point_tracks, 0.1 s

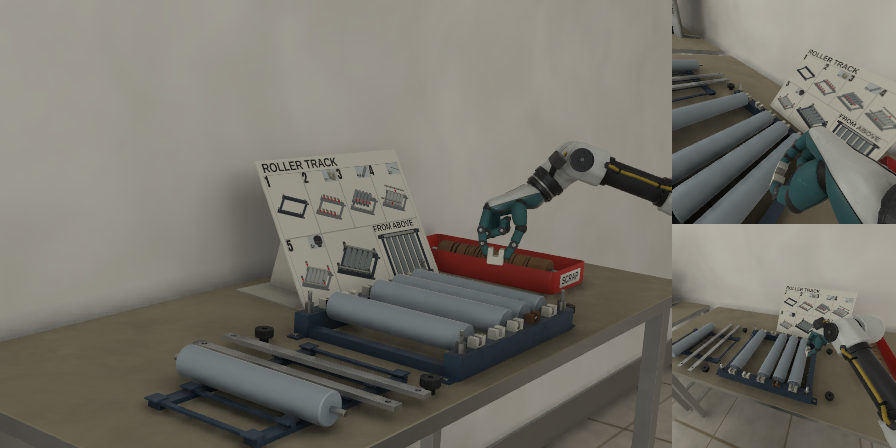R 301 49 1905, -21 97 -13, -95 -17 26, 14, tips 15 26 124, 15 65 125, 6 45 62, -10 43 56, -22 42 51. Base. Camera 532, 5 -98 -19
0: (507.3, 187.3, 1.920)
1: (504.2, 250.7, 1.900)
2: (486.4, 247.5, 1.909)
3: (0.015, 0.026, 0.124)
4: (0.015, 0.065, 0.125)
5: (0.006, 0.045, 0.062)
6: (-0.010, 0.043, 0.056)
7: (-0.022, 0.042, 0.051)
base: (0.000, 0.000, 0.000)

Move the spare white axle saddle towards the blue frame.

0: (511.1, 187.4, 1.940)
1: (505.0, 249.5, 1.922)
2: (494.5, 247.6, 1.926)
3: (0.017, 0.047, 0.118)
4: (0.018, 0.046, 0.119)
6: (-0.011, 0.044, 0.055)
7: (-0.021, 0.041, 0.051)
